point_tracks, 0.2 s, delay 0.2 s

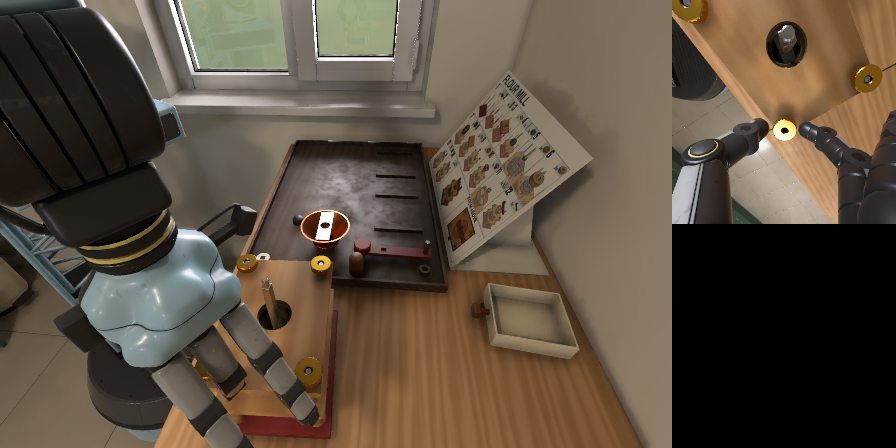R -141 147 350, 3 75 66, 76 41 -50, 36, tips 0 -31 176, 30 122 159, 0 29 178, -30 122 160. Camera 1364, -3 -75 -66
0: (164.2, 291.0, 0.271)
1: (191.8, 343.1, 0.364)
2: (221.0, 375.1, 0.336)
3: (0.000, -0.031, 0.176)
4: (0.030, 0.122, 0.159)
5: (0.000, 0.029, 0.178)
6: (-0.030, 0.122, 0.160)

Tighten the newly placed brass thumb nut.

0: (164.3, 293.2, 0.271)
1: (198.0, 351.6, 0.358)
2: (214.1, 369.3, 0.342)
3: (0.000, -0.024, 0.175)
4: (0.030, 0.125, 0.157)
5: (0.000, 0.022, 0.177)
6: (-0.030, 0.125, 0.157)
